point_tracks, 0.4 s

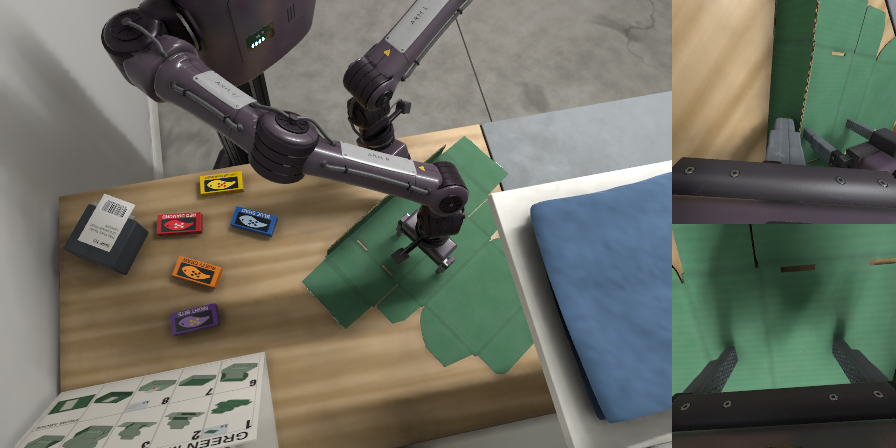R 189 59 1081, 0 33 94, -69 -68 24, 110. L 129 -96 1079, 32 62 72, 61 44 -66, 0. Base. Camera 1054, 1 -33 -94
0: (429.5, 232.7, 0.968)
1: (440.9, 269.6, 1.066)
2: (398.5, 229.5, 1.096)
10: (379.0, 140.4, 0.993)
11: (395.7, 182.0, 1.072)
12: (389.5, 178.5, 1.085)
base: (0.000, 0.000, 0.000)

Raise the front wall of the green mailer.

0: (428.8, 232.9, 0.973)
1: (440.6, 269.9, 1.070)
2: (398.2, 230.0, 1.102)
10: (411.1, 147.6, 0.993)
11: (411.8, 189.0, 1.082)
12: (404.9, 184.7, 1.092)
